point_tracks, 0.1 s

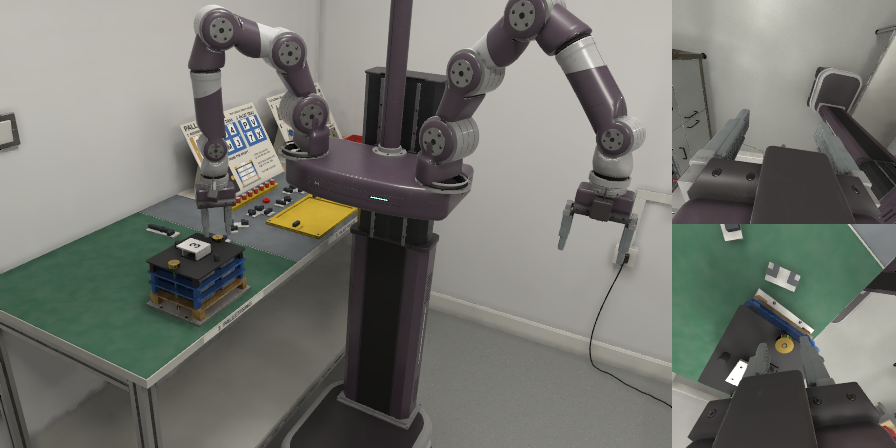R -305 15 1467, -4 90 43, 95 -10 31, 44. L 489 48 1094, -4 90 43, -88 -24 42, 94. Base. Camera 817, 4 -90 -43
0: (213.9, 185.5, 1.415)
1: (203.5, 230.2, 1.457)
2: (228.8, 227.6, 1.477)
10: (605.4, 189.9, 1.042)
11: (559.2, 240.5, 1.118)
12: (622.4, 255.8, 1.070)
base: (0.000, 0.000, 0.000)

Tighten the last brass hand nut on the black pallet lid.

0: (213.5, 174.7, 1.412)
1: (196.3, 220.5, 1.449)
2: (235.2, 216.6, 1.479)
10: (605.5, 189.9, 1.042)
11: (559.3, 240.5, 1.117)
12: (622.5, 255.8, 1.070)
